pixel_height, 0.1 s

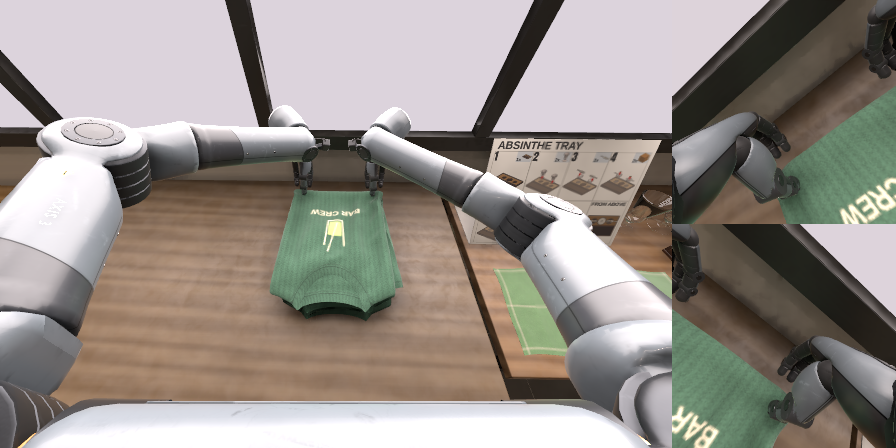R 111 528 555, -1 94 -35, 2 35 94, 38, tips 17 20 123, 26 74 124, 6 74 124, -15 74 121. L -95 527 559, -1 94 -34, -2 -34 -94, 38, tips 17 -19 124, 26 -74 125, 6 -74 124, -15 -74 121. Base. Head 0 52. Camera 622, 0 79 61, 100 0 0

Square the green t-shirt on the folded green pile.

R371184101507500500499t500500500i500500500m500501500r500500500 L304183103507500500501t500500500i501499499m500500500r500500500
